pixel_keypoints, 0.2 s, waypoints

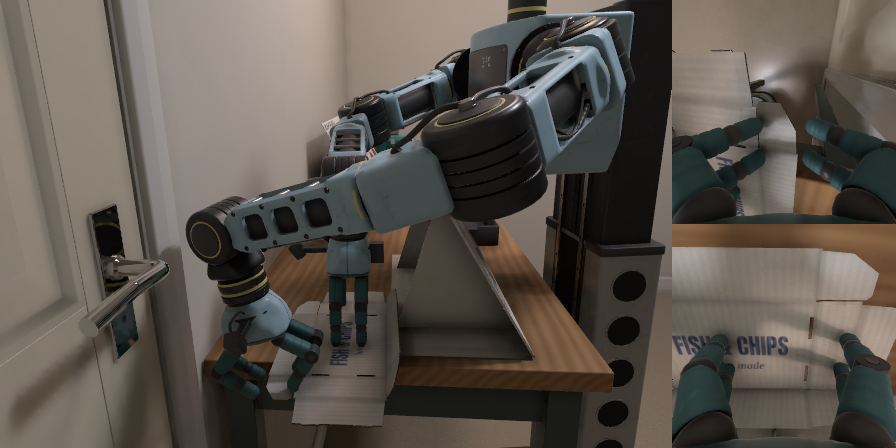R 23 146 763, 4 96 27, 8 -27 96, 112, tips 19 -66 131, 19 66 131, -19 66 131, -19 -66 131. L -73 212 625, 27 93 24, -96 23 16, 37, tips 19 27 111, 19 -27 111, -19 -26 110, -19 27 111. Base. Camera 359, -4 -96 -27

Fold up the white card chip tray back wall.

R512538506513676506517619505t500502501i500498501m500498500r500506502 L423627501429756501473744500t500500500i500499500m500500500r500500500 B500500500
